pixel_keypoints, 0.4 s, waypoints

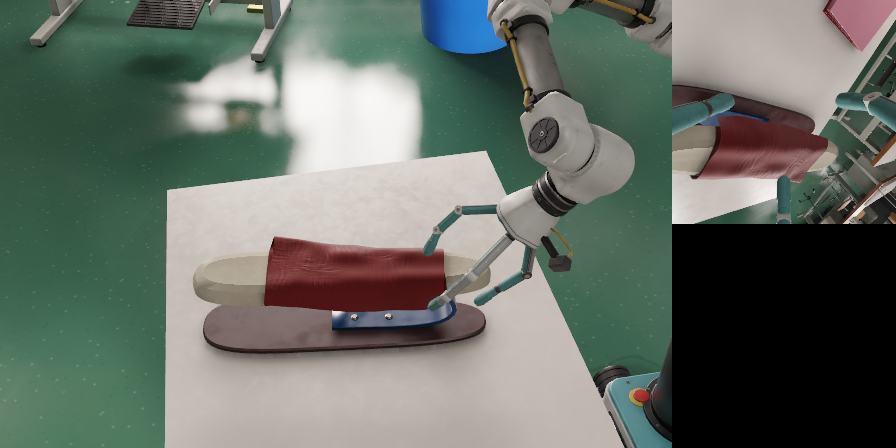R 167 88 1278, -58 59 56, -82 -41 -41, 111, tips 0 -62 200, 55 32 200, -52 30 200. Base. Camera 1142, -5 -75 -66

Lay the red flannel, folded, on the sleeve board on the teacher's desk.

R678469534646561522600520534t500519500i484490500m517490500 B500500500
